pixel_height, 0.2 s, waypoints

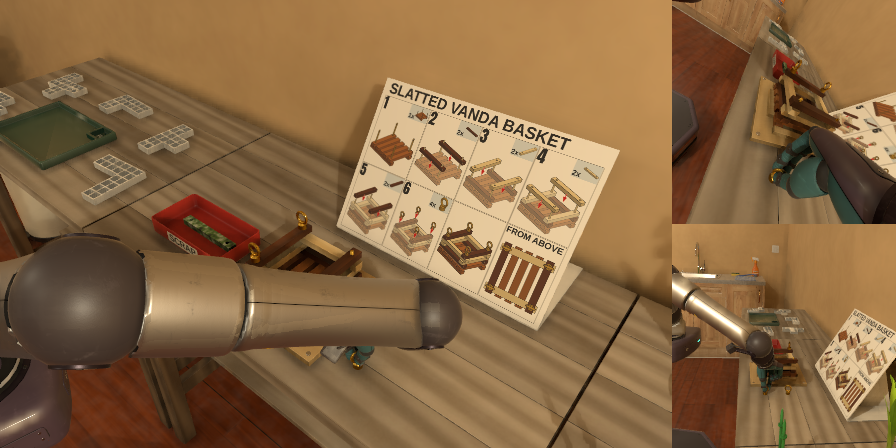R 26 647 525, -3 100 6, -45 -7 89, 0, tips 15 39 125, 24 53 126, 6 52 126, -10 40 66, -22 39 59. Base. Camera 672, 0 61 79, 100 1 0

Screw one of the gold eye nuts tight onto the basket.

R356352026t502516493i498492496m499491495r500500497l501500498 B500500500
